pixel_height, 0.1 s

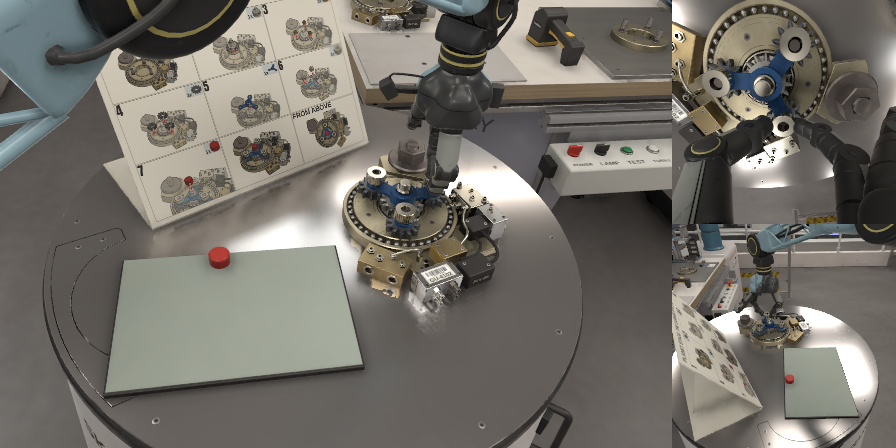R 187 505 683, 1 100 1, 5 -1 100, 23, tips 0 -25 175, 30 120 161, 0 21 178, -30 126 156. Base. Camera 584, 5 67 74, 100 -7 0

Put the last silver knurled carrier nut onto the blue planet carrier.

R436172078500547500485t500515495i500505495m500476490r500500500 B500500500
